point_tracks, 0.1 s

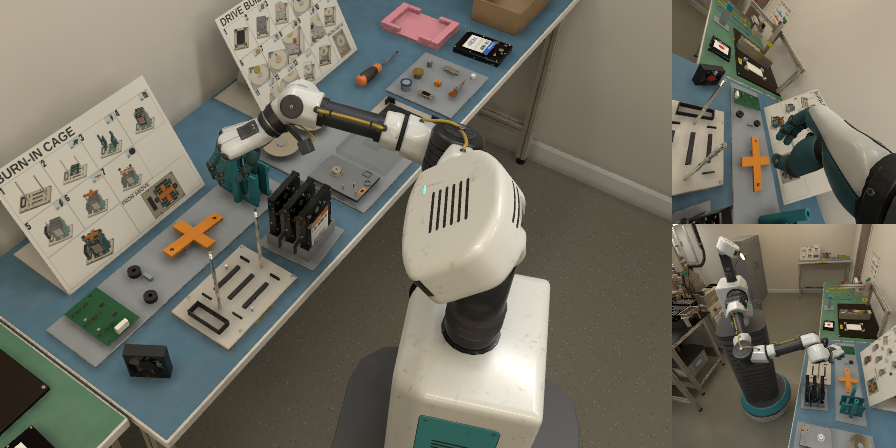R -215 -94 1513, -32 64 70, -87 9 -48, 21, tips 15 28 125, 23 64 126, 6 65 125, -10 40 66, -21 39 60. Base. Camera 2154, 1 -67 -74
0: (242.7, 134.3, 1.429)
1: (238.8, 176.1, 1.523)
2: (219.7, 177.4, 1.504)
3: (0.015, 0.028, 0.125)
4: (0.023, 0.064, 0.126)
5: (0.006, 0.065, 0.125)
6: (-0.010, 0.040, 0.066)
7: (-0.021, 0.039, 0.060)
base: (0.000, 0.000, 0.000)

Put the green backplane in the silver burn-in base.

0: (228.4, 136.8, 1.428)
1: (226.2, 179.1, 1.522)
2: (206.3, 179.1, 1.504)
4: (0.023, 0.065, 0.126)
6: (-0.011, 0.040, 0.067)
base: (0.000, 0.000, 0.001)
